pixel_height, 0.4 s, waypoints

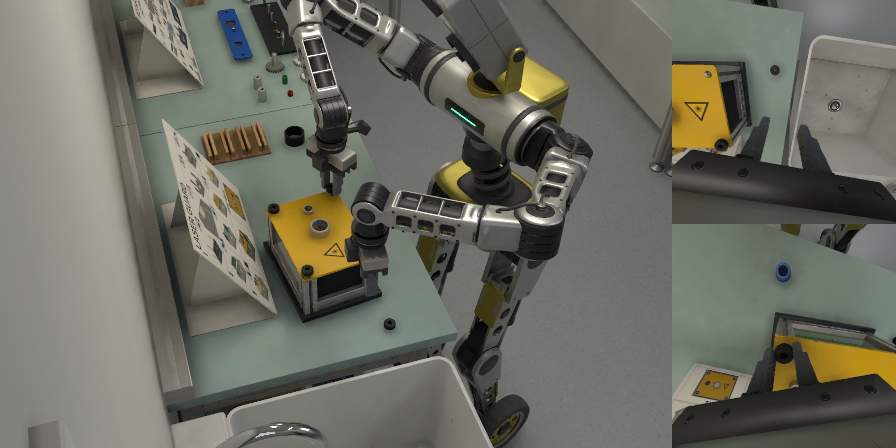R -15 1318 1406, -1 100 0, 72 0 -70, 25. L 58 1264 1078, 0 100 0, 19 0 -98, 40. Base. Camera 1475, 0 72 70, 100 0 0

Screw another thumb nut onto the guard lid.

R330187151500500500477 L367280212 B500500500
